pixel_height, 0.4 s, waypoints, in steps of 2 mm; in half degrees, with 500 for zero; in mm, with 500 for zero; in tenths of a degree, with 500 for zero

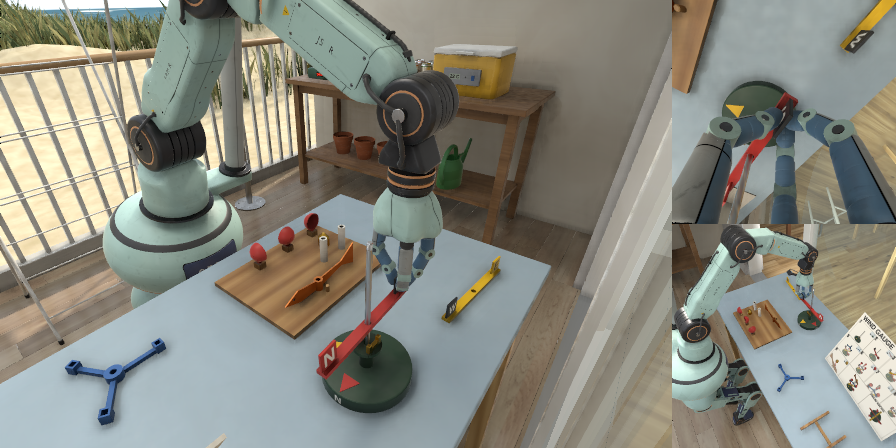R 89 355 437, -1 100 0, 79 1 -61, 0, tips 0 -10 147, 5 5 146, -6 5 146. Base. Camera 1240, -1 51 86, 100 2 0

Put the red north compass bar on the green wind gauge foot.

R398282439500500500499t500514493i487490491m513491490 B500500500
